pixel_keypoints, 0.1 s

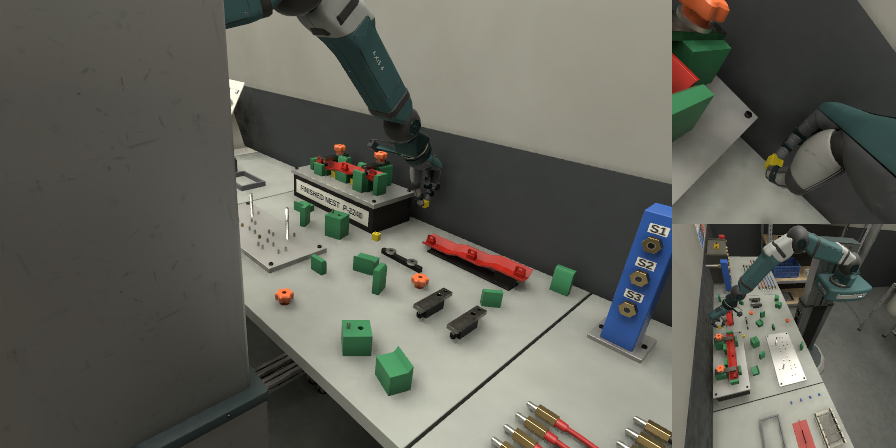R 214 -60 1036, 5 89 44, 73 -34 60, 4, tips 15 33 124, 16 60 125, 7 45 64. Base. Camera 445, 3 -91 -42

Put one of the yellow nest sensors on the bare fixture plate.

R582389466580465469584462465t501510497i501490497m500500500
